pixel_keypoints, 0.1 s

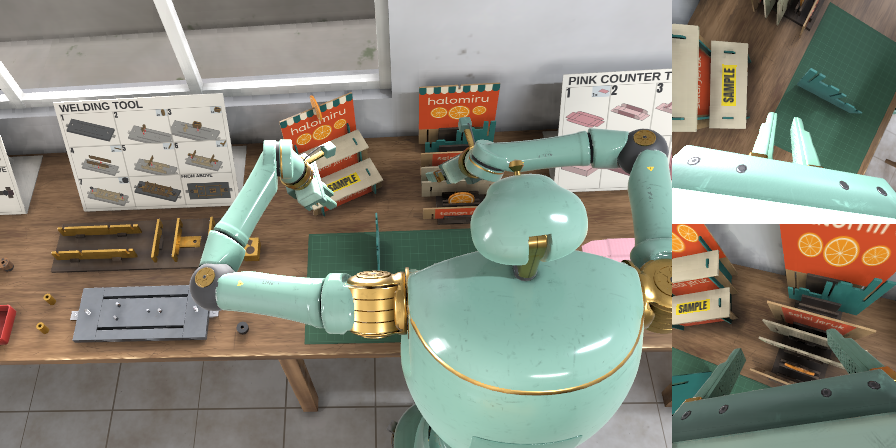R 269 -137 1629, -19 -4 98, 87 -47 15, 107. L -16 -57 1583, 48 36 80, 24 82 -51, 20. Base. Camera 1507, -10 -51 -86

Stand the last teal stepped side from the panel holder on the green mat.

R639398504598412507648384501 L465429500 B500500500
